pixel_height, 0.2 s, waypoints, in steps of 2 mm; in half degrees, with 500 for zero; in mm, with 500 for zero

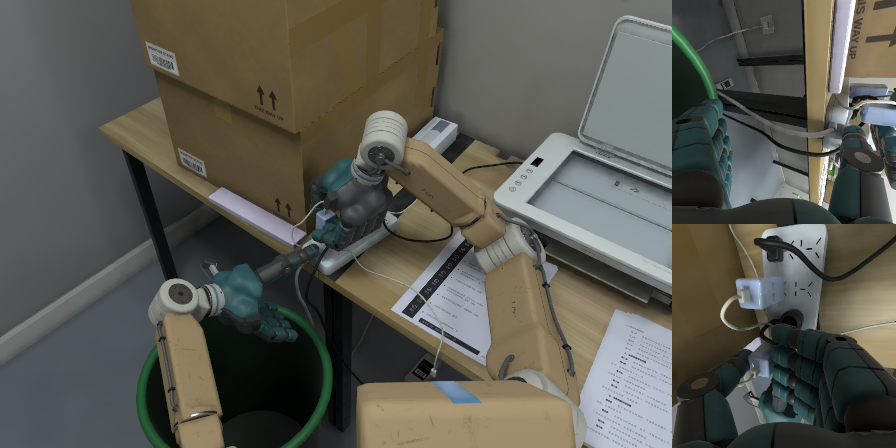R -8 796 816, -31 93 19, 61 35 -71, 24, tips 0 -55 180, 43 -5 173, 14 -5 173, -14 -5 173, -43 -5 173. L -100 925 763, 74 45 50, 38 -89 25, 156, tips 0 98 179, 43 -93 183, 14 -93 183, -14 -93 183, -43 -93 183. Camera 1632, -1 69 72, 100 1 0

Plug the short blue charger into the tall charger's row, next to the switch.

R336225417500501500485t500525497i500490493m500490493r500490493l500490493 L291293348497499504494t500476509
